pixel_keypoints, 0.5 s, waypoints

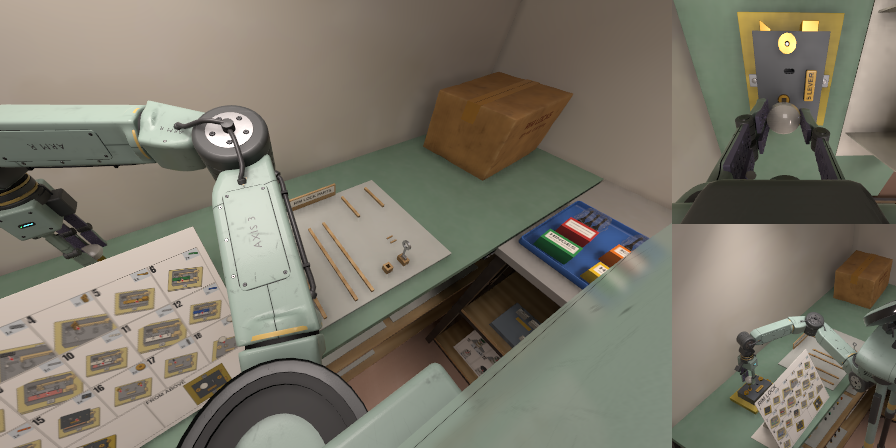R -499 56 487, -1 67 74, 51 64 -57, 39. Base. Head -30 48. Camera 534, 0 -67 -74

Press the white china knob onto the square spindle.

R200479508255529501254556512 B500500500
